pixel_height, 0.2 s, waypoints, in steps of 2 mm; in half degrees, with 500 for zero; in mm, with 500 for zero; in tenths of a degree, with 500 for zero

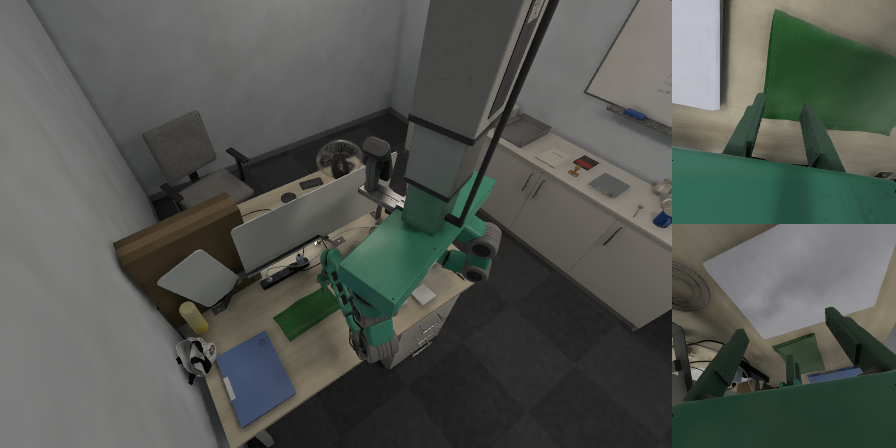R 168 1330 891, -27 95 -14, 45 0 -89, 104. L -49 1407 805, -8 99 -7, -80 -11 -59, 44. Base. Camera 2219, -1 75 66, 100 1 0

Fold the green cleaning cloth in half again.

R372265445 L329292388501499500500 B500500500
